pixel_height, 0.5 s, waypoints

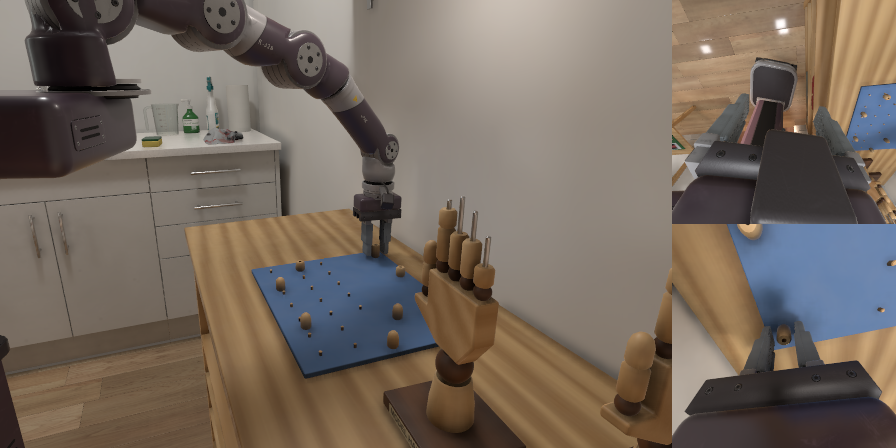R 88 364 939, -2 100 0, -95 -2 -31, 30. L -470 119 869, 0 100 0, 100 0 8, 94. Base. Camera 394, 0 31 95, 100 0 0

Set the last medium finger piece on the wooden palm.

R375247030500500500470 L091142276500500500500 B500500500
